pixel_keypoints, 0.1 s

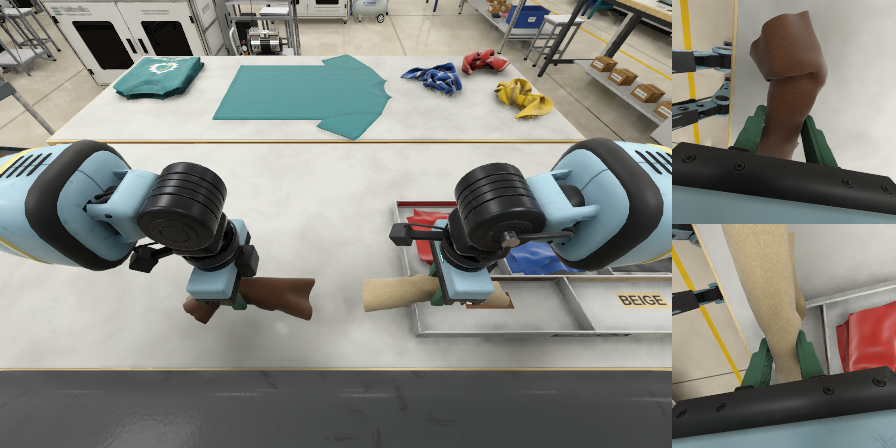R 168 110 441, 0 61 79, 0 -79 61, 28. L -158 110 441, 0 62 79, 0 -79 62, 42. Base. Head 0 52. Camera 1361, 0 -62 -79

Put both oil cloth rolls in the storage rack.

R626539496602612504596580490 L381538495409574490402617504 B499491500 E500500
